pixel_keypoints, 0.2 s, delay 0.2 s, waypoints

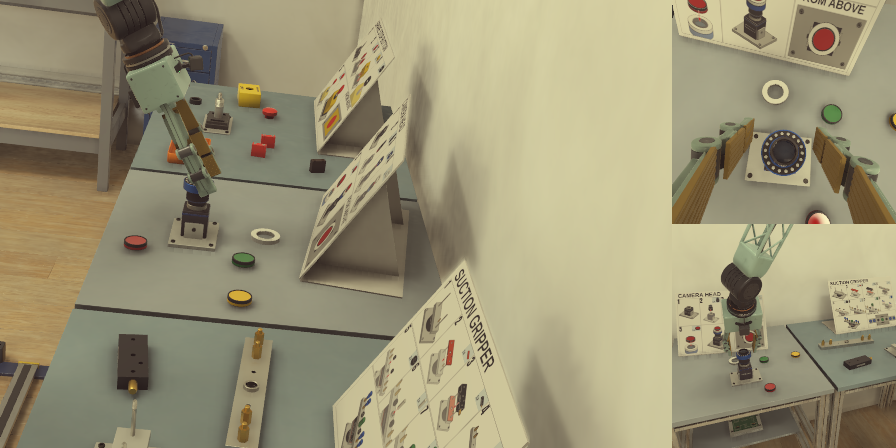R -246 -95 1942, 38 84 38, 1 41 -91, 82. Camera 856, 14 -91 -40

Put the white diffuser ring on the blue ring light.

R386359516413426515410456516
